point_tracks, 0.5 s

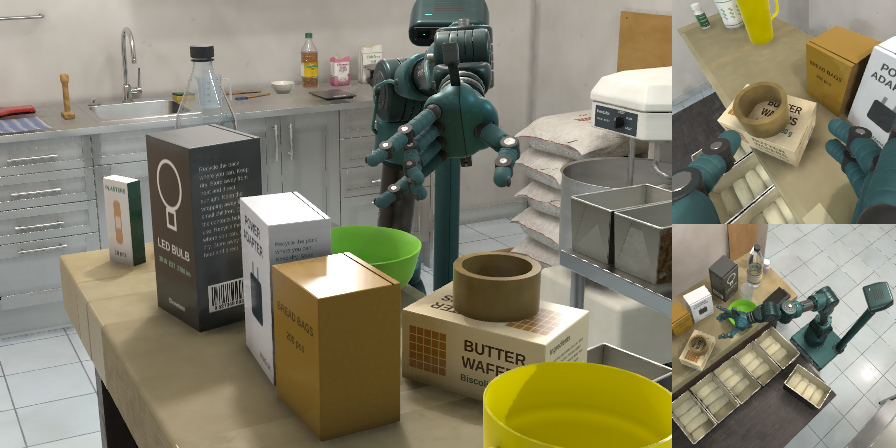R 146 -54 1156, -11 69 -71, -98 7 21, 78, tips 0 -49 145, 35 98 133, 12 47 147, -12 47 147, -35 100 132. Camera 1697, -2 -96 -29
0: (460.2, 114.1, 1.242)
1: (500.9, 173.5, 1.146)
2: (417.1, 180.0, 1.167)
3: (0.000, -0.049, 0.145)
4: (0.035, 0.098, 0.133)
5: (0.012, 0.047, 0.147)
6: (-0.012, 0.047, 0.147)
7: (-0.035, 0.100, 0.132)

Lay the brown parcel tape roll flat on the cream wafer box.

done
